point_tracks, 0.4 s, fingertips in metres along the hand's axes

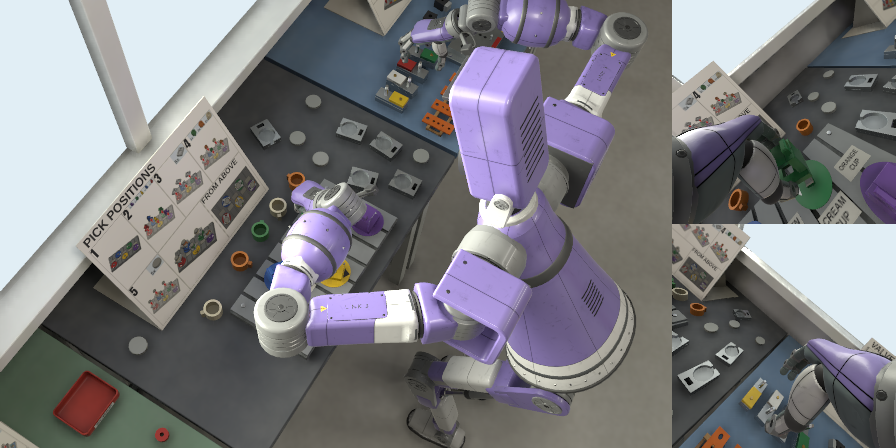R 203 -383 1826, -3 46 89, -93 -33 14, 63, tips 15 7 125, 23 86 125, 6 86 125, -10 40 66. L -49 -24 1724, -3 46 89, 67 67 -33, 36, tips 15 -21 124, 24 -72 125, 7 -72 125, -10 -42 56. Base. Camera 1623, 2 -46 -89
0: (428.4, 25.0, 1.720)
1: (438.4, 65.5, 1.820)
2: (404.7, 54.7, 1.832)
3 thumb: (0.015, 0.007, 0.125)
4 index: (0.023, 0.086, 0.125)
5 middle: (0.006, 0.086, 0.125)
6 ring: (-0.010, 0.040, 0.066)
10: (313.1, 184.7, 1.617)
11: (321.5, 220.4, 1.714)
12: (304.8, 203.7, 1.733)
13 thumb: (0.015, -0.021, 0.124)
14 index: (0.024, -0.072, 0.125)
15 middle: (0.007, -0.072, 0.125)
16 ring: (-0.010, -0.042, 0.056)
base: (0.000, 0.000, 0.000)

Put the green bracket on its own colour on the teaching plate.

0: (428.5, 25.0, 1.719)
1: (438.3, 65.5, 1.820)
2: (404.7, 54.7, 1.832)
3 thumb: (0.015, 0.008, 0.125)
10: (315.1, 192.4, 1.656)
11: (321.1, 224.6, 1.756)
12: (308.9, 212.8, 1.769)
13 thumb: (0.018, -0.055, 0.113)
14 index: (0.022, -0.054, 0.120)
15 middle: (0.005, -0.054, 0.118)
16 ring: (-0.010, -0.042, 0.057)
